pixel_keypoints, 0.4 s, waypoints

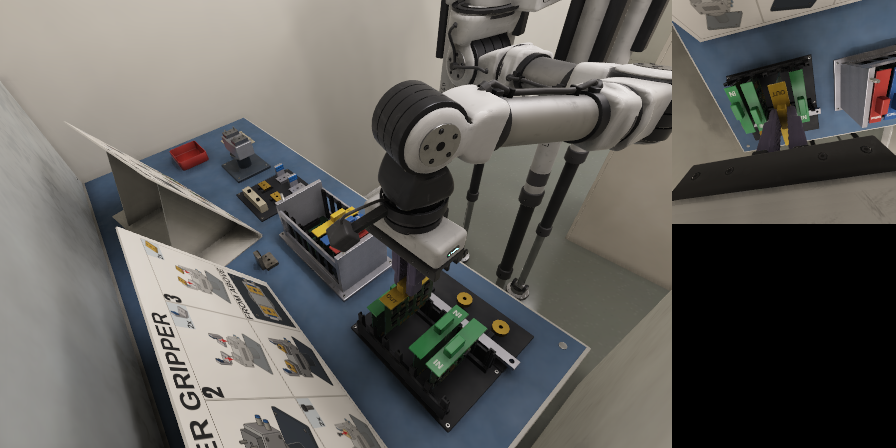R 96 76 443, 11 72 69, -61 -50 62, 11. Base. Camera 535, -12 -72 -68

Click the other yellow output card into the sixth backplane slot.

R573388351576525387562514373 B500500500
